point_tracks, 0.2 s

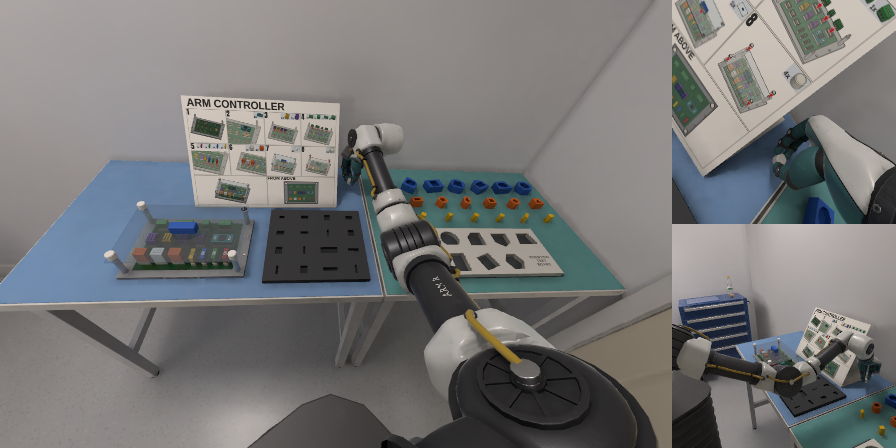R 47 -148 857, -9 67 73, -48 -67 56, 10, tips 15 34 124, 24 58 125, 5 60 125, -10 42 56, -22 42 51. Base. Head -36 40. Camera 574, 9 -68 -73
0: (354.6, 145.2, 0.769)
1: (351.8, 180.5, 0.848)
2: (347.2, 175.3, 0.865)
3: (0.015, 0.034, 0.124)
4: (0.024, 0.058, 0.125)
5: (0.005, 0.060, 0.125)
6: (-0.010, 0.042, 0.056)
7: (-0.022, 0.042, 0.051)
base: (0.000, 0.000, 0.000)
head: (-0.627, 0.697)

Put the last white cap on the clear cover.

0: (358.3, 144.7, 0.747)
1: (354.3, 180.2, 0.829)
2: (351.0, 176.6, 0.840)
3: (0.017, 0.058, 0.115)
4: (0.022, 0.046, 0.121)
5: (0.005, 0.048, 0.120)
6: (-0.011, 0.042, 0.056)
7: (-0.021, 0.042, 0.051)
